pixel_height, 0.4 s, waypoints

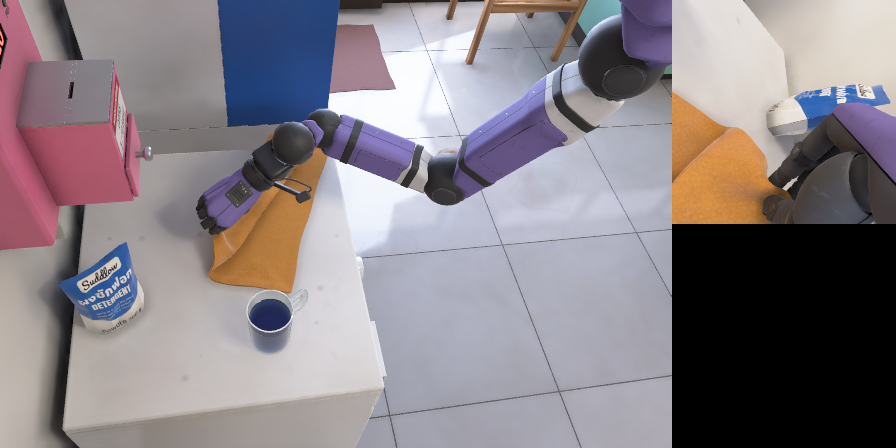R -150 927 636, -48 86 16, -52 -13 -85, 0, tips 15 39 121, 21 54 121, 3 50 124, -13 48 120, -27 49 106. Base. Camera 1009, 8 81 58, 100 -9 0

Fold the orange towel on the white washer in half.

R221223098514488530500t506539475i498475488m503485491r500501500l500500501 B500500500
